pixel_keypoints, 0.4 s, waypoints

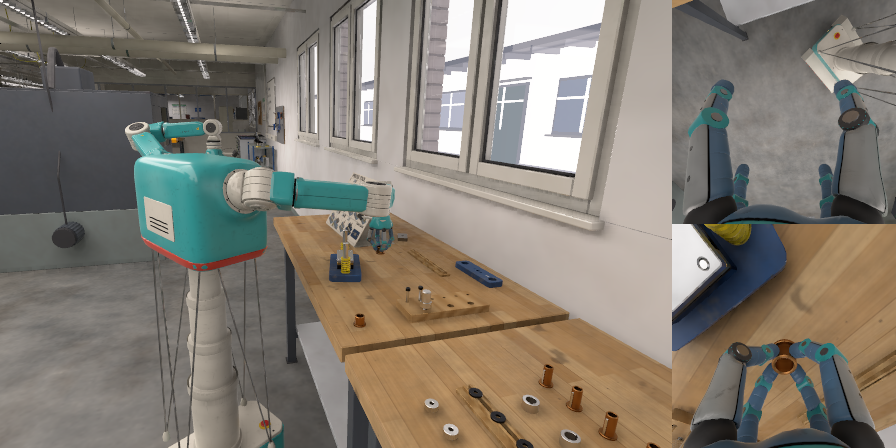R 164 87 1437, 0 97 25, 98 -4 18, 20, tips 0 -16 122, 17 0 122, 0 17 123, -16 0 123. L -518 -198 1679, -1 97 26, 72 19 -66, 126, tips 0 73 123, 73 0 123, 0 -73 123, -73 0 123. Base. Camera 529, 1 -97 -26

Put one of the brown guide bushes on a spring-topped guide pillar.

R526458499522507498528506500t500520488i472500482m500470480r530500480 L378389500389433500372428500 B501500499
